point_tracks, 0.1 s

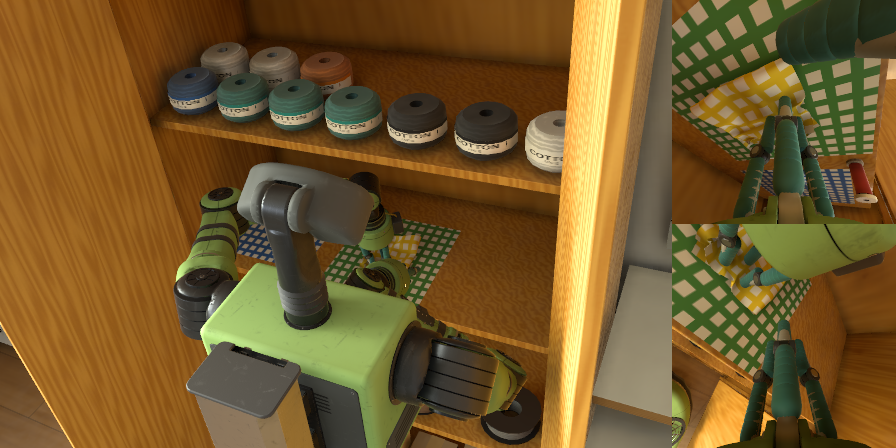R 149 102 1494, 45 -7 89, 14 -98 -15, 24. L 101 86 1598, 19 65 73, -35 74 -57, 24. Camera 1073, -13 -78 -61
0: (384.1, 280.2, 1.388)
1: (405.0, 282.2, 1.498)
2: (408.3, 261.6, 1.491)
10: (371.8, 226.5, 1.510)
11: (377.2, 269.3, 1.586)
12: (383.4, 253.9, 1.611)

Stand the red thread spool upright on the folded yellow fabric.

0: (384.2, 280.2, 1.388)
1: (405.0, 282.2, 1.498)
2: (408.3, 261.6, 1.491)
10: (371.8, 226.4, 1.510)
11: (376.2, 271.6, 1.582)
12: (384.3, 251.4, 1.615)
